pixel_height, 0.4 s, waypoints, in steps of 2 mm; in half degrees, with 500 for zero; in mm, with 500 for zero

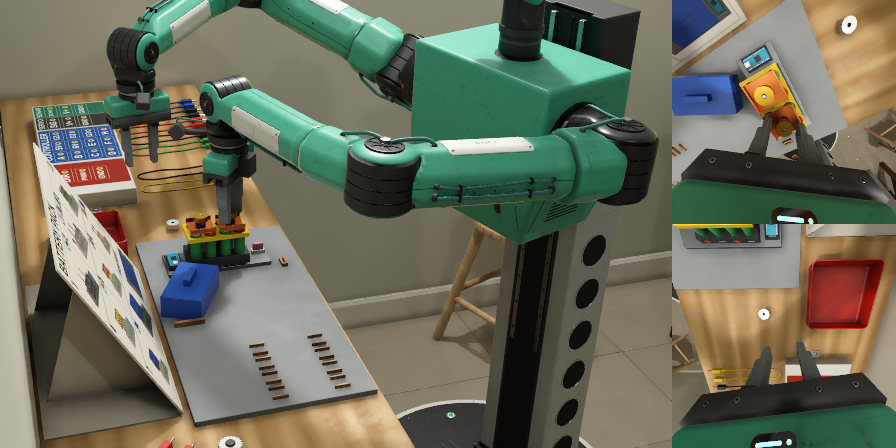R -339 775 1727, 1 100 0, -88 1 -47, 36. L -160 807 1581, 1 100 0, 34 -1 94, 36. Camera 1767, 1 46 89, 100 -3 0

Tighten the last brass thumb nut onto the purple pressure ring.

R140156496500501500500 L229209480500476500500
